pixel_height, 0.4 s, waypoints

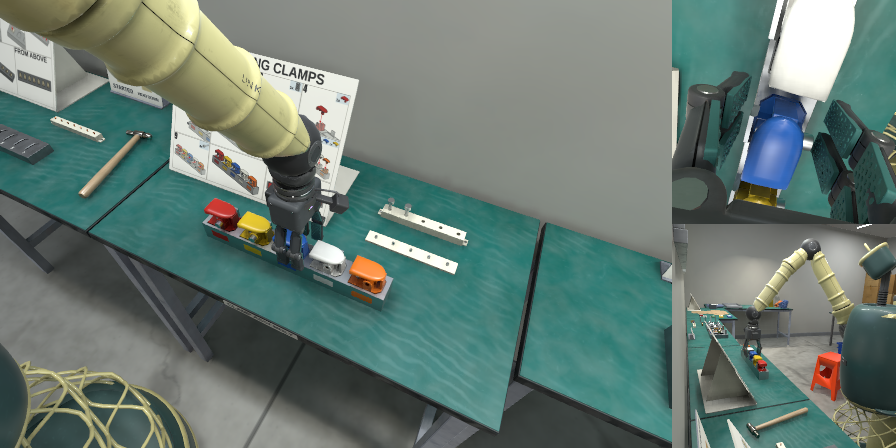R -60 566 419, 0 100 0, -44 0 -90, 62. Base. Camera 637, 1 77 64, 100 -1 0

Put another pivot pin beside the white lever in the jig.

R301228114502500503493 B500500500
